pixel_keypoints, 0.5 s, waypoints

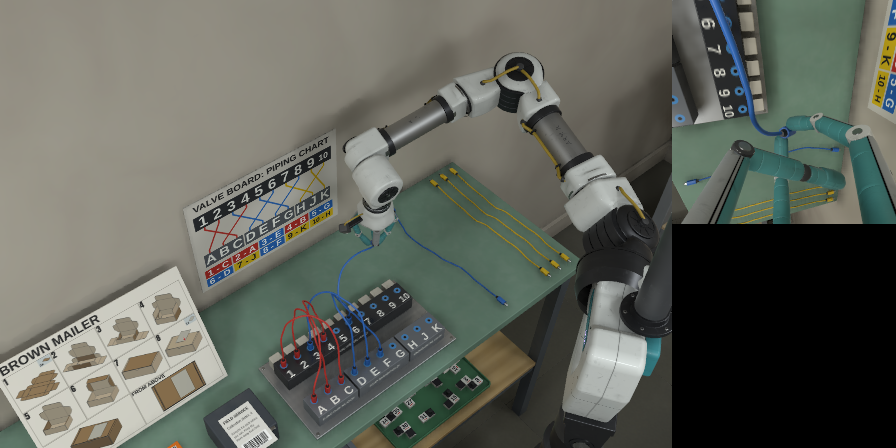R 86 44 1780, 1 44 90, -7 -89 44, 38, tips 0 54 154, 11 3 201, -11 3 200. Base. Camera 1565, -2 -67 -74

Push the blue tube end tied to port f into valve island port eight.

R535499550537573516536559522t500500500i492498497m509499497 B500500500
